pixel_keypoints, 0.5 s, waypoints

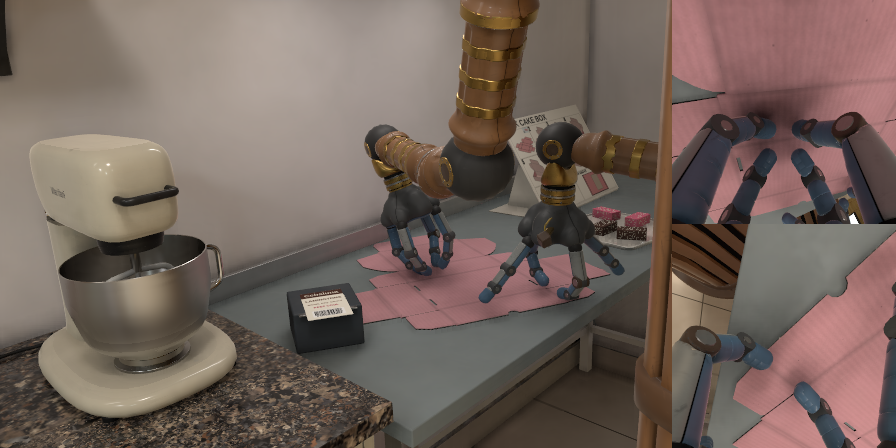R 415 128 1152, 7 94 32, -27 -29 92, 40, tips 0 -30 163, 144 0 160, 0 30 163, -146 0 158. L 207 88 1316, 37 92 9, 50 -28 82, 32, tips 0 26 178, 26 0 179, 0 -26 178, -26 0 178. Base. Camera 1351, -8 -96 -27

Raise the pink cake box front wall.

R717510500725608497704588502t500500500i503500497m500500500r500500500 L567469501593533517577555492t500522500i523500500m500477500r477500500 B500500500
